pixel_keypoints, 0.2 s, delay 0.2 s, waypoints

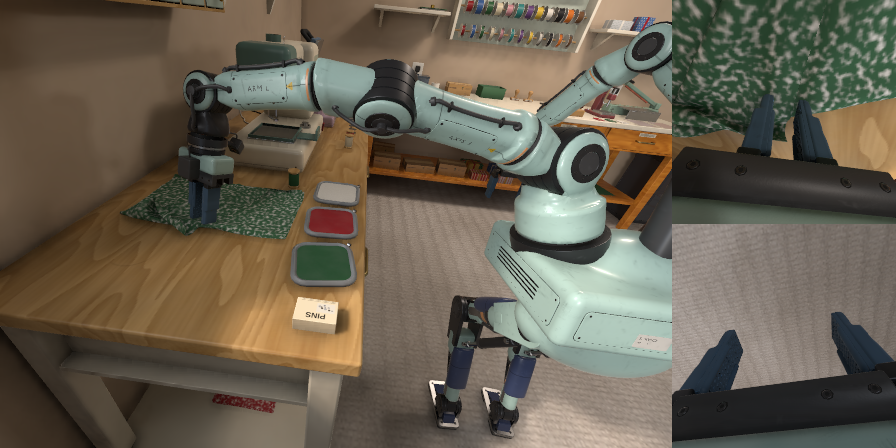R 571 -98 1034, -9 83 55, -99 -13 3, 94. L -261 -19 599, -20 92 35, 85 34 -40, 24. Camera 1118, 9 -83 -55

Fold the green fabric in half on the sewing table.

R680406500 L371397503374490505361482501
